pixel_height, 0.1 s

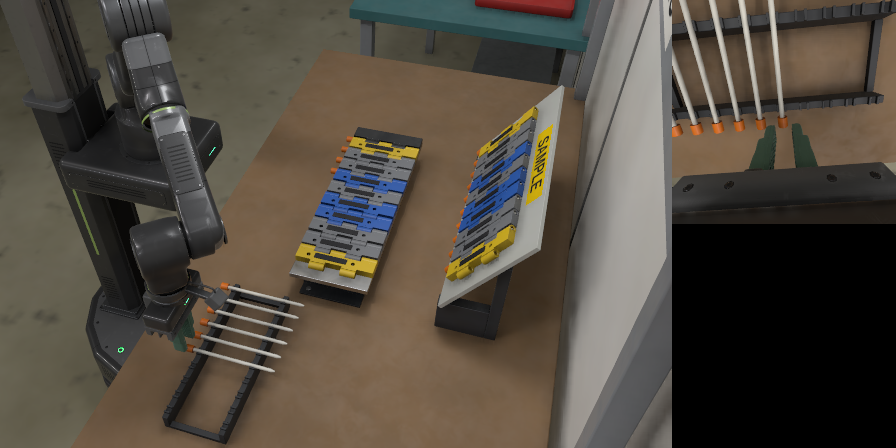R -269 945 685, 0 100 0, -30 0 -95, 19. Base. Camera 1009, -1 70 71, 100 1 0

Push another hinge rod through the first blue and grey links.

R184338058 B500500500
